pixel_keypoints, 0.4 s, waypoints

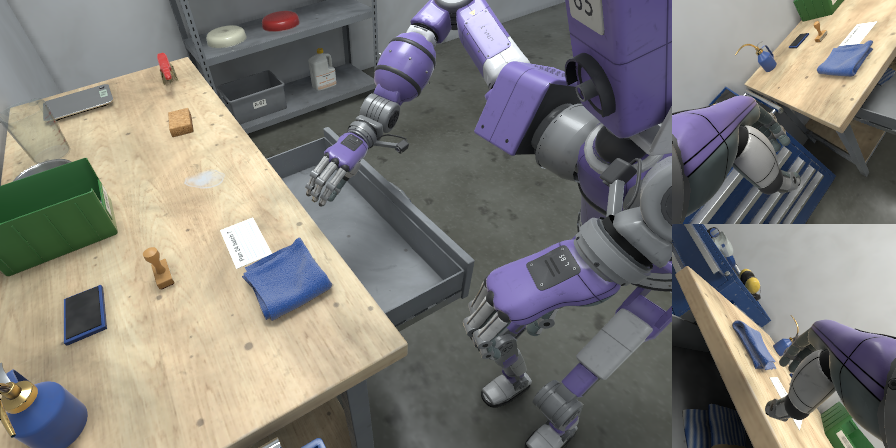R -19 -56 874, -48 83 29, -32 15 -94, 49, tips 15 15 125, 21 79 125, 4 79 125, -13 80 122. L 200 120 486, 10 72 68, 99 -11 -3, 38, tips 15 -20 124, 21 -73 125, 4 -73 125, -12 -74 122. Camera 767, -10 -72 -69

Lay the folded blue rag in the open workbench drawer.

R472403385462481410457502414t500500500i500500500r500500500 L694551500695650500649658500i500500501m500501500r500500500
